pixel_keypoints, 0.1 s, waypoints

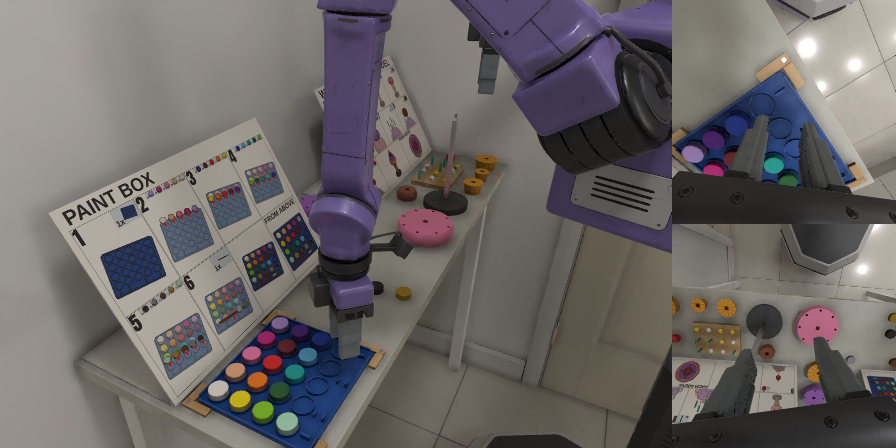R 292 -274 962, 0 87 50, -23 49 -84, 60. L 12 164 707, 0 87 50, 29 47 -83, 34. Base. Camera 1335, 0 -87 -50

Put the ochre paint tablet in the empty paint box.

R657191500647282500648297501 L548519601551632596539601590 B501500500
